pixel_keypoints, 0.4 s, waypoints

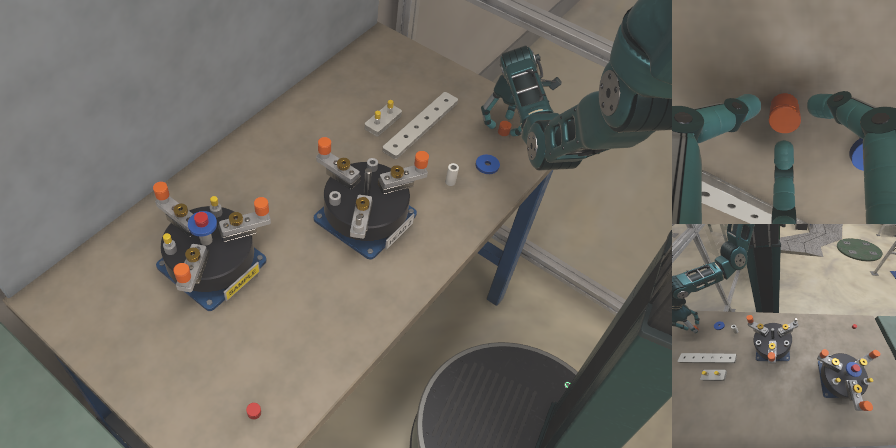R 412 -246 1680, -1 61 80, -44 71 -55, 46, tips 0 -31 153, 27 16 152, -27 16 152. Camera 1221, 1 -60 -80

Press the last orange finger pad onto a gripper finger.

R677297506671339507662367504t500500500i501500500m500500500
